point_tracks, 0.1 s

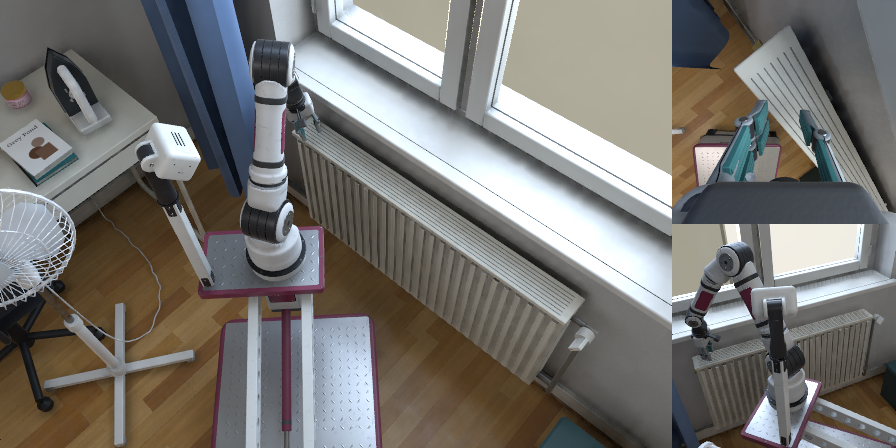R -83 -299 1947, 26 44 86, 94 -30 -13, 40. Camera 2184, -6 -56 -83
0: (297.2, 106.0, 1.844)
1: (300.0, 131.9, 1.951)
2: (317.8, 125.8, 1.943)

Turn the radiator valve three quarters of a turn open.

0: (311.1, 112.2, 1.820)
1: (311.5, 138.5, 1.926)
2: (330.1, 134.5, 1.917)
